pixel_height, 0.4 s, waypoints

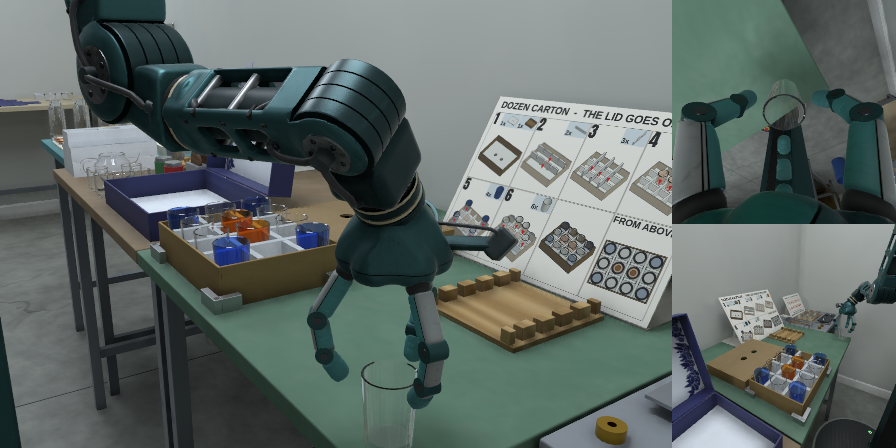R 49 284 509, 0 100 0, -56 0 -83, 73, tips 0 -45 153, 39 23 152, -39 23 152. Base. Camera 363, 0 28 96, 100 0 0

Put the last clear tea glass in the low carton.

R390374071500499501501t500500500i500500500m500500500 B500500500
